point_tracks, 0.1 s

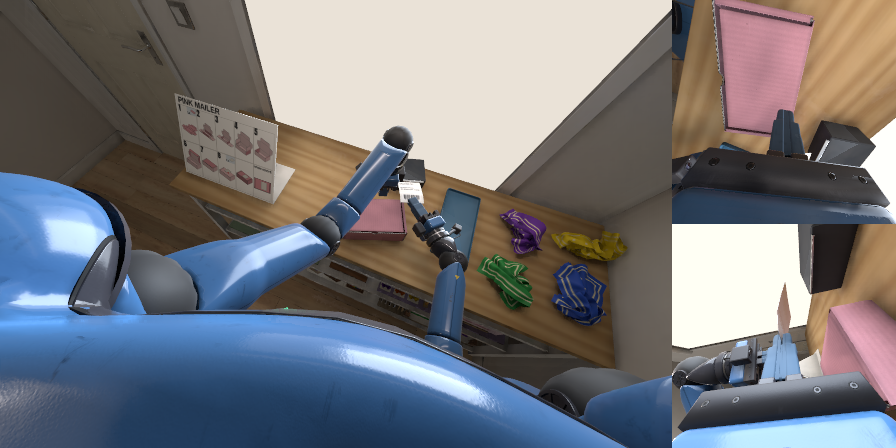R 250 -71 798, -37 -81 46, -1 50 87, 0. L 159 -107 824, 0 47 88, 6 -88 47, 0. Camera 820, 0 -47 -88
0: (432.2, 231.5, 0.742)
1: (412.7, 199.4, 0.789)
2: (411.0, 203.0, 0.807)
10: (389.0, 167.3, 0.718)
11: (382.0, 188.7, 0.829)
12: (382.2, 193.6, 0.820)

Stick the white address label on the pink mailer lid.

0: (430.6, 236.8, 0.741)
1: (410.9, 204.4, 0.787)
2: (409.2, 207.9, 0.805)
